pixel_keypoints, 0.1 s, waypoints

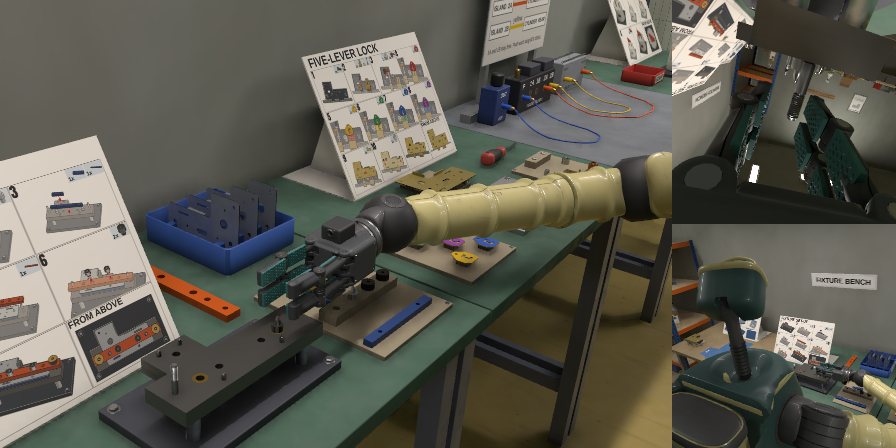R -65 82 935, -61 36 -71, 80 28 -54, 36. Camera 594, 5 -91 -42

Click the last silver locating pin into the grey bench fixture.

R509489488436550496470569496
